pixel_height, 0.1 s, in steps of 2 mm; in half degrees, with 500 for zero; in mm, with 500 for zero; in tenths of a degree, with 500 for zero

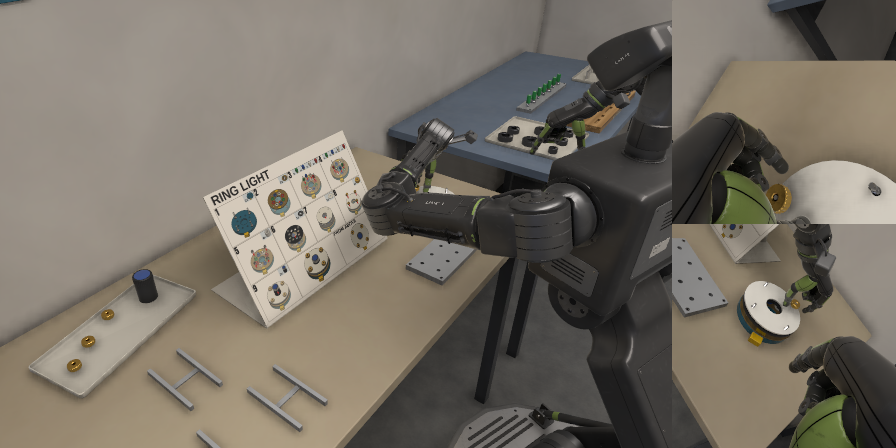R 542 574 1171, -1 100 -1, -98 -1 22, 72, tips 15 -12 123, 15 105 124, 7 44 75, -10 40 67, -21 39 59. L 224 705 1257, 0 100 1, 23 1 -97, 26, tips 15 -18 125, 15 -75 125, 7 -44 74, -10 -40 66, -21 -39 60. Base. Camera 1614, -1 55 83, 100 2 0

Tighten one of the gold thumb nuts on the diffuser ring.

R556151520500500500501t501500500i500500501m500500500r500500500l500500500 L421183455500515500499t500500500i500499500m500500500l500500500 B500500500
